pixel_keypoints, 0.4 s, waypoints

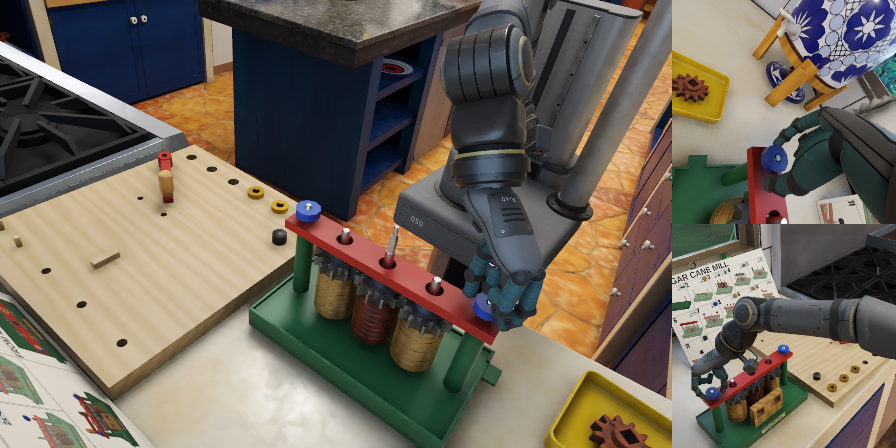R 146 77 435, -11 78 61, 22 62 -75, 19, tips 6 16 105, 20 59 106, 5 38 59. Base. Camera 471, 11 -79 -61

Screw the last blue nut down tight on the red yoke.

R699466497646608481657631515t500517499i502484497m500500500 B500500500
